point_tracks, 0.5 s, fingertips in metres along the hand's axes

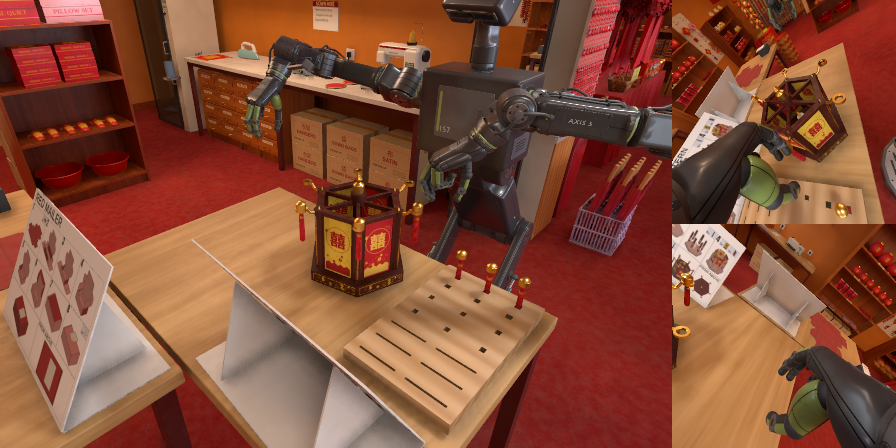R -192 -263 1176, 1 87 48, -69 35 -63, 53, tips 15 13 124, 24 80 125, 6 81 125, -10 41 66, -22 39 60. L 235 -64 912, 1 86 51, 98 11 -19, 37, tips 15 -21 125, 24 -73 126, 6 -73 126, -10 -41 63, -22 -39 58. Base. Camera 626, 0 -87 -50
0: (262.4, 84.3, 1.118)
1: (276.3, 126.1, 1.199)
2: (255.7, 131.6, 1.153)
3 thumb: (0.015, 0.013, 0.124)
4 index: (0.024, 0.080, 0.125)
5 middle: (0.006, 0.081, 0.125)
6 ring: (-0.010, 0.041, 0.066)
7 little: (-0.022, 0.039, 0.060)
10: (451.1, 140.2, 0.851)
11: (457.4, 194.8, 0.907)
12: (430.2, 192.3, 0.918)
13 thumb: (0.015, -0.021, 0.125)
14 index: (0.024, -0.073, 0.126)
15 middle: (0.006, -0.073, 0.126)
16 ring: (-0.010, -0.041, 0.063)
17 little: (-0.022, -0.039, 0.058)
base: (0.000, 0.000, 0.000)

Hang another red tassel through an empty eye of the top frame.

0: (262.8, 84.2, 1.118)
1: (276.7, 126.0, 1.199)
2: (256.0, 131.5, 1.153)
4 index: (0.024, 0.081, 0.125)
7 little: (-0.021, 0.039, 0.059)
10: (474.1, 178.3, 0.889)
11: (479.0, 228.5, 0.944)
12: (452.7, 225.8, 0.955)
13 thumb: (0.015, -0.021, 0.124)
14 index: (0.024, -0.074, 0.125)
15 middle: (0.006, -0.074, 0.125)
16 ring: (-0.010, -0.040, 0.066)
17 little: (-0.021, -0.039, 0.059)
